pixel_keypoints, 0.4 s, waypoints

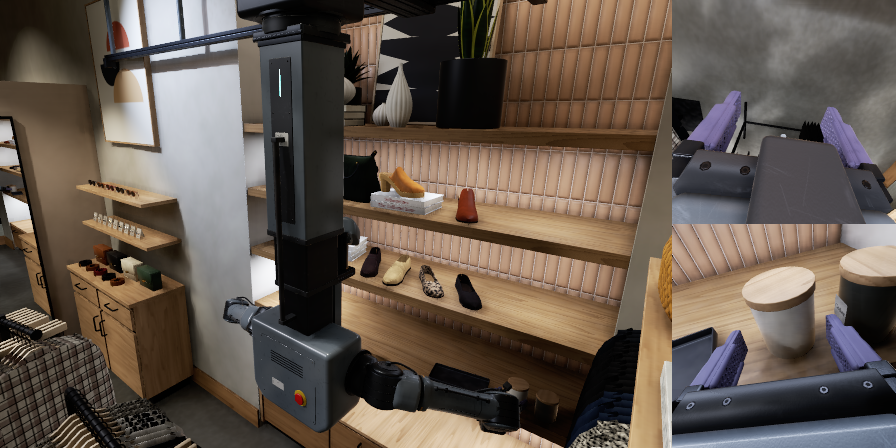R 693 683 1564, 70 7 71, 69 20 -70, 90. L -143 689 1760, 0 96 27, 76 18 -62, 94. Base. Camera 1131, 0 -96 -27

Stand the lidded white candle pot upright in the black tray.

R668761530667741528693761529 L467694500 B500500500
